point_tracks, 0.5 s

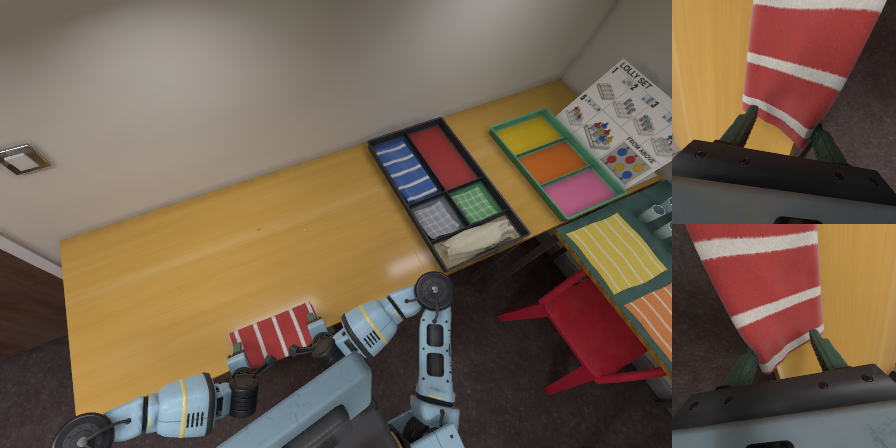R -67 323 1083, -26 -7 96, -31 -94 -15, 69. L -277 399 1033, -26 -7 96, 31 94 16, 71. Base. Camera 1943, 4 -46 -89
0: (322.0, 341.6, 0.967)
1: (318.0, 338.9, 1.090)
2: (308.9, 313.6, 1.076)
10: (242.0, 377.2, 0.917)
11: (247.3, 370.2, 1.040)
12: (236.5, 343.5, 1.025)
base: (0.000, 0.000, 0.000)

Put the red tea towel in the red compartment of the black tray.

0: (323.3, 343.3, 0.950)
1: (318.3, 338.1, 1.071)
2: (310.7, 317.0, 1.060)
10: (241.4, 380.0, 0.897)
11: (245.6, 369.5, 1.018)
12: (237.1, 348.4, 1.007)
